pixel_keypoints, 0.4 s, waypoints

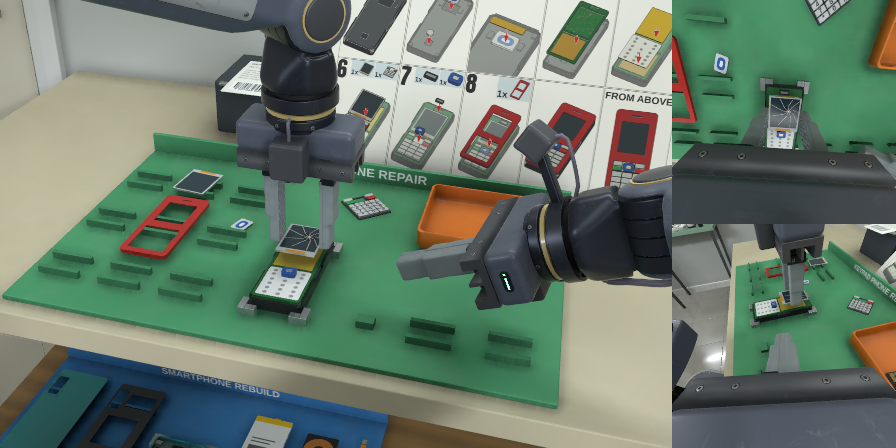R 71 37 722, -81 17 56, 43 -46 77, 0. L -33 6 788, -1 85 53, 96 15 -22, 39. Camera 468, 2 -85 -52

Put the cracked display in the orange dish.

R702528500571570498581549502 L601271578616437574565425571
